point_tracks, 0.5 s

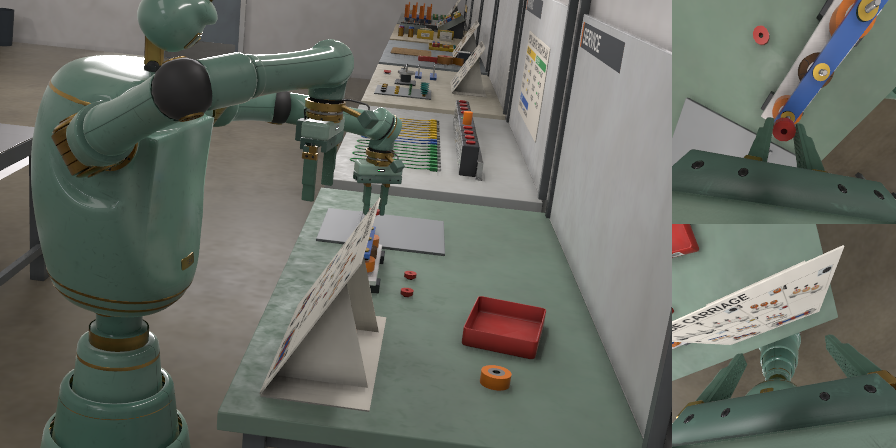R -31 -67 1624, -9 95 29, -26 26 -93, 110. L 93 -35 2284, -9 95 29, -96 -1 -26, 29. Base. Camera 769, 9 -95 -30
0: (323.2, 117.3, 1.589)
1: (327.2, 176.8, 1.685)
2: (306.5, 193.5, 1.564)
10: (378.1, 161.6, 2.249)
11: (363.5, 208.8, 2.278)
12: (382.3, 209.1, 2.291)
base: (0.000, 0.000, 0.000)

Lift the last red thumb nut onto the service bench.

0: (323.7, 117.6, 1.589)
1: (327.6, 177.0, 1.684)
2: (306.9, 193.8, 1.564)
10: (411.5, 181.7, 2.252)
11: (398.0, 227.5, 2.290)
12: (413.7, 229.8, 2.284)
